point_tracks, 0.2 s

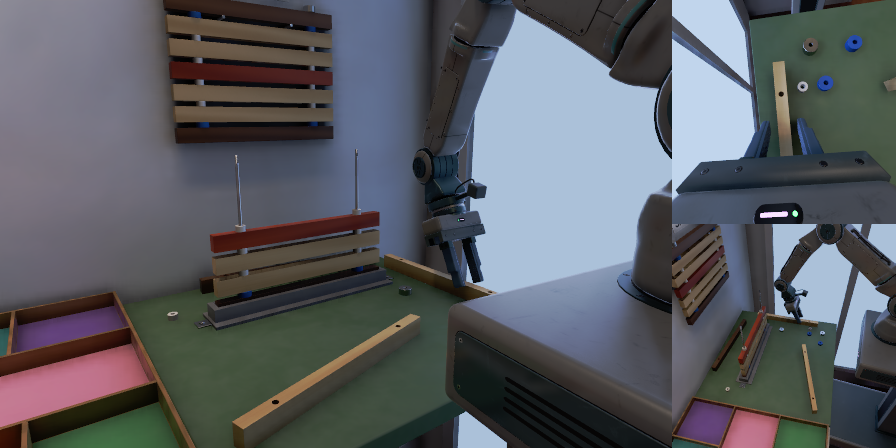R 244 101 823, 23 96 -16, -85 12 -51, 38. Base. Camera 315, -1 -98 -21
0: (449.0, 215.4, 0.842)
1: (477.6, 274.5, 0.837)
2: (455.5, 280.3, 0.808)
base: (0.000, 0.000, 0.000)

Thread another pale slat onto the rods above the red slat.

0: (448.5, 220.3, 0.845)
1: (476.9, 279.2, 0.840)
2: (454.9, 285.2, 0.811)
